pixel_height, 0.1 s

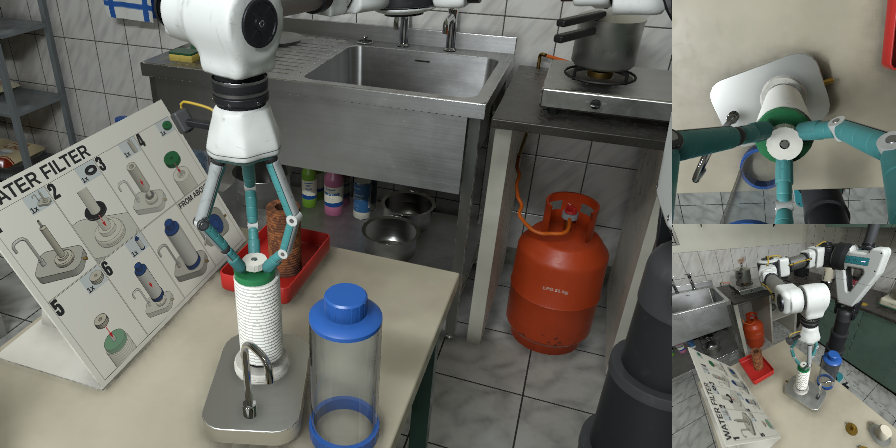R -101 418 646, 0 100 1, 80 0 60, 22, tips 0 -17 198, 14 10 199, -16 9 199. Camera 618, 0 49 87, 100 0 0

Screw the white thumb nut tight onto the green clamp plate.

R253260200500506500485t500520493i466490485m529478485
